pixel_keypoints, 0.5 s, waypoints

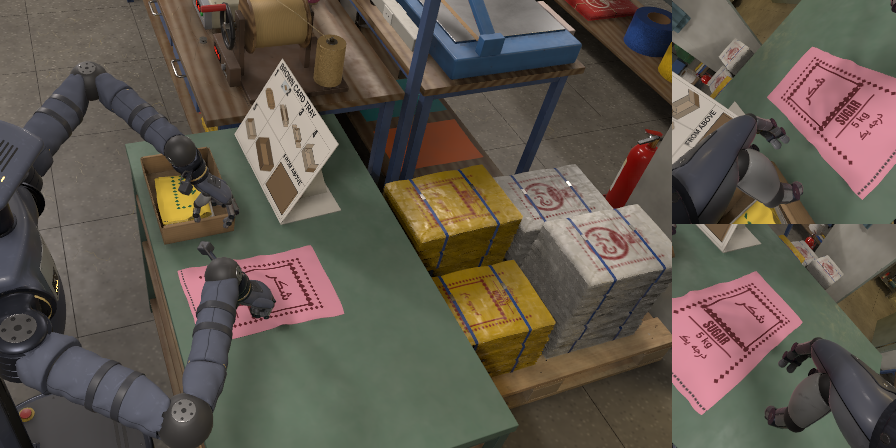R -205 207 1570, -27 72 65, 77 -24 59, 57, tips 15 11 124, 24 82 125, 6 83 125, -10 40 66, -22 40 59. L -317 -11 1761, -27 71 65, -96 -11 -27, 56, tips 15 -11 124, 24 -82 125, 6 -82 125, -10 -41 66, -21 -39 60. Base. Camera 2270, 11 -69 -72

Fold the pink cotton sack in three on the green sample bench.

R416588547399643554426627545t499500500i500500500m500500500r500500499l500500500 L388482516373533519400531517t500500500i500500500m500500500l500500500 B500500500
